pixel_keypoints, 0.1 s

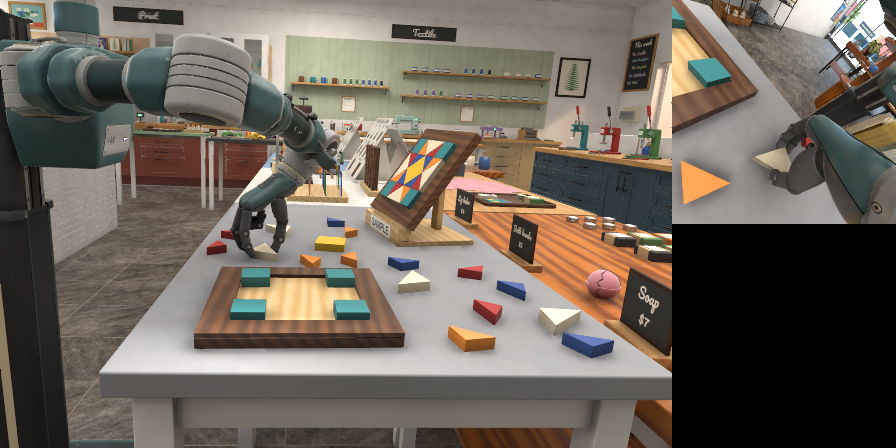R -138 42 884, -5 97 22, -91 4 -40, 31, tips 15 23 125, 24 68 126, 6 69 126, -10 40 66, -21 39 60. Base. Camera 261, 5 -97 -22

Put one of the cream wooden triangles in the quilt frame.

R426437500434532497416534503t501506498i499499499m500499498r500500497l500500498 B500500500
